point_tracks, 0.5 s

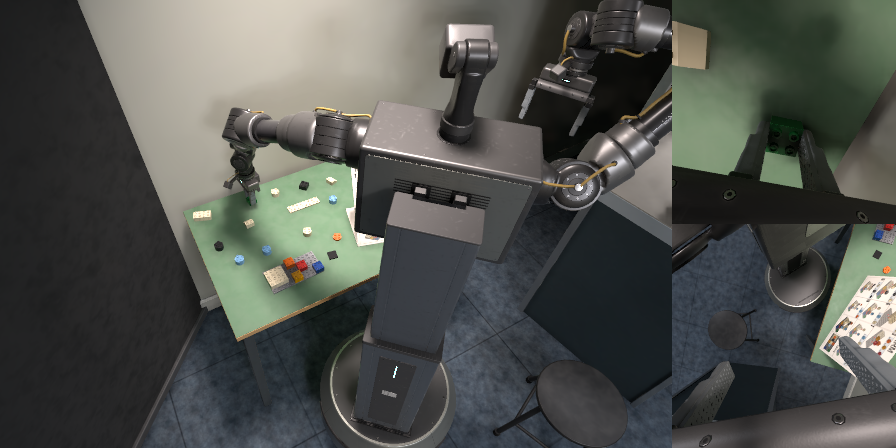R 507 -245 1070, -13 77 62, -84 -42 35, 110. L -333 -99 1743, -1 65 76, -57 -63 53, 31. Base. Camera 2022, 1 -65 -76
0: (569.7, 71.1, 0.995)
1: (574.7, 129.9, 1.047)
2: (520.2, 111.4, 1.093)
10: (245.3, 174.9, 1.653)
11: (246.7, 193.7, 1.757)
12: (252.7, 201.4, 1.730)
base: (0.000, 0.000, 0.000)

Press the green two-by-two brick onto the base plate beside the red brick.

0: (569.7, 71.1, 0.995)
1: (574.7, 129.9, 1.047)
2: (520.2, 111.4, 1.092)
10: (250.6, 172.5, 1.599)
11: (253.5, 194.4, 1.695)
12: (256.0, 197.6, 1.684)
